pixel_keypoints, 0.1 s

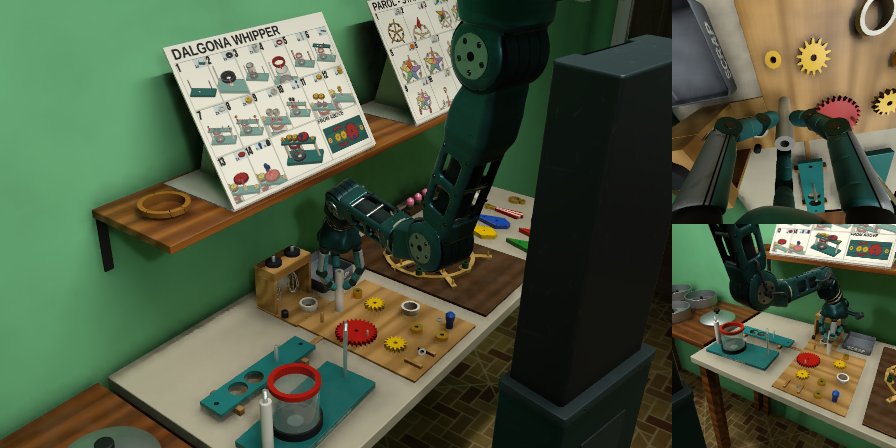R 7 126 1554, 0 89 45, 18 45 -88, 15, tips 0 -16 152, 14 8 152, -14 8 152. Base. Camera 1698, 0 -89 -45

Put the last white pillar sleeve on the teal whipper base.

R502512500502581496502588504t500509496i489494495m509495495 B500500500
